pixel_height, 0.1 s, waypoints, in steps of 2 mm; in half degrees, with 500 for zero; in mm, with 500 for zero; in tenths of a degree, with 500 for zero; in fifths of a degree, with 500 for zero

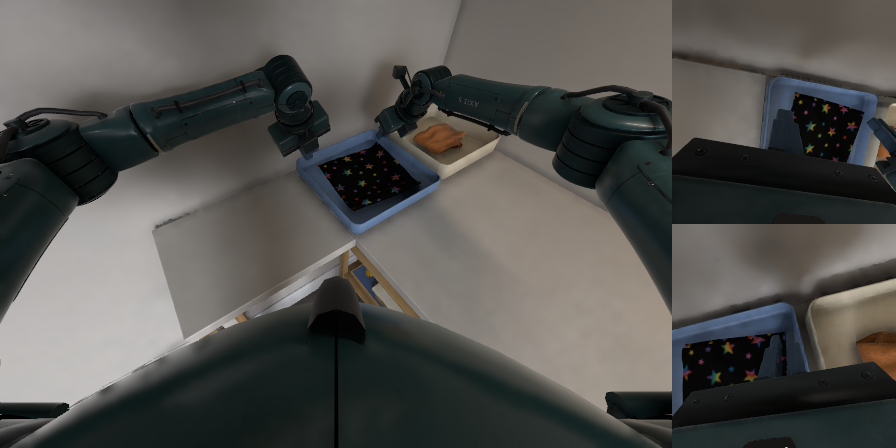R 128 389 621, -27 82 51, 84 -6 53, 8. L -67 359 494, 3 90 43, 84 -25 47, 0. Base. Head 0 52. Camera 1249, 0 78 62, 100 0 0

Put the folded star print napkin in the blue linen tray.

R383130439502502498501 L306153445501500500500 B500500500 E501499
